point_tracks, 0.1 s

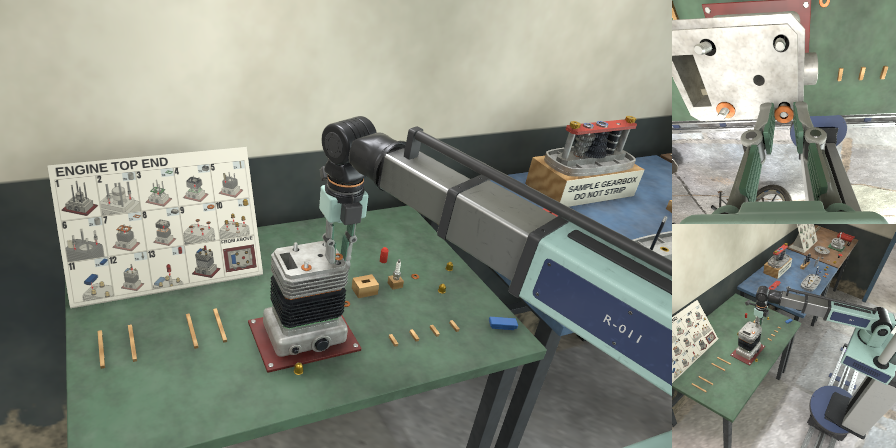R 5 53 1074, -8 84 54, 93 -13 35, 18. Base. Camera 850, 8 -84 -54
0: (343.0, 195.7, 1.010)
1: (327.8, 252.9, 1.067)
2: (346.9, 249.8, 1.081)
base: (0.000, 0.000, 0.000)

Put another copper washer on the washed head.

0: (342.6, 199.8, 1.014)
1: (329.0, 256.4, 1.073)
2: (345.1, 253.7, 1.084)
